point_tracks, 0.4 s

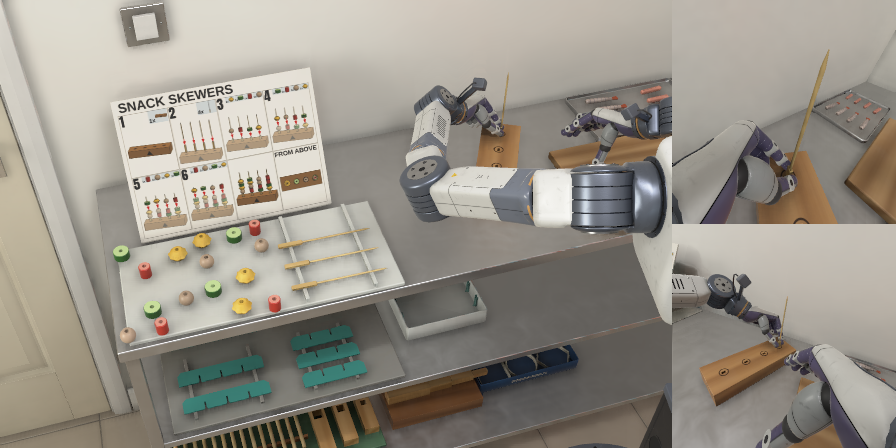R 511 -153 1747, -47 65 59, -30 -75 59, 96, tips 15 -12 123, 21 106 124, 4 106 125, -13 107 122, -28 104 102. L 379 -223 1951, 72 56 41, -14 70 -70, 1, tips 15 -35 125, 16 -57 127, 6 -45 62, -10 -43 56, -22 -42 51. Base. Camera 1261, -1 -72 -69
0: (618.6, 107.1, 1.676)
1: (593.4, 169.3, 1.713)
2: (566.9, 130.3, 1.781)
3: (0.015, -0.012, 0.123)
4: (0.021, 0.106, 0.124)
5: (0.004, 0.106, 0.125)
6: (-0.013, 0.107, 0.122)
7: (-0.028, 0.104, 0.102)
10: (464.1, 95.0, 1.901)
11: (497.8, 129.9, 1.943)
12: (497.9, 124.3, 1.958)
13: (0.015, -0.035, 0.125)
14: (0.016, -0.057, 0.127)
15: (0.006, -0.045, 0.062)
16: (-0.010, -0.043, 0.056)
17: (-0.022, -0.042, 0.051)
base: (0.000, 0.000, 0.000)

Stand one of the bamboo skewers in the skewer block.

0: (618.6, 107.0, 1.676)
1: (593.5, 169.2, 1.713)
2: (567.0, 130.3, 1.781)
10: (464.2, 95.3, 1.902)
11: (497.9, 132.1, 1.939)
12: (497.9, 122.8, 1.964)
13: (0.015, -0.026, 0.124)
14: (0.015, -0.067, 0.125)
15: (0.006, -0.044, 0.069)
16: (-0.010, -0.041, 0.060)
17: (-0.021, -0.039, 0.055)
